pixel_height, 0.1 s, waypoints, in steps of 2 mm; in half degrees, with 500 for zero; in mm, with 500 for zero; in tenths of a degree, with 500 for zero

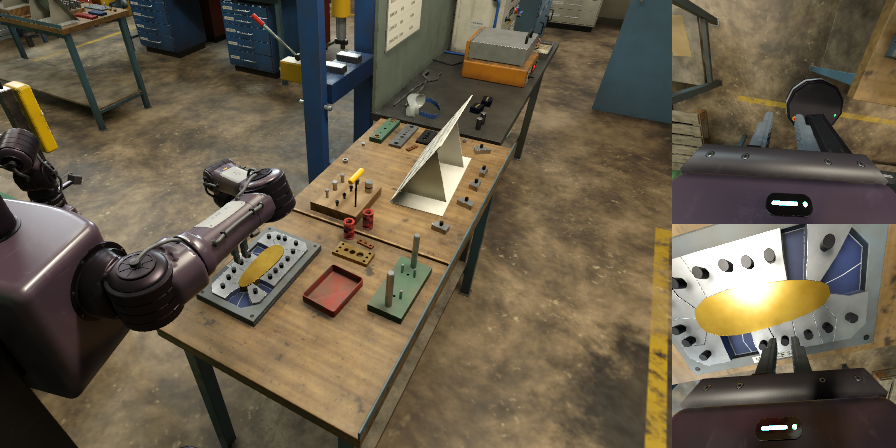R -294 902 960, -1 100 0, -61 0 -79, 19. L -697 762 867, 0 100 0, 90 -1 -43, 31. Base. Camera 1826, -1 63 77, 100 2 0

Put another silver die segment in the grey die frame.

R253247492500500500505 L070242533500500501500 B500500500
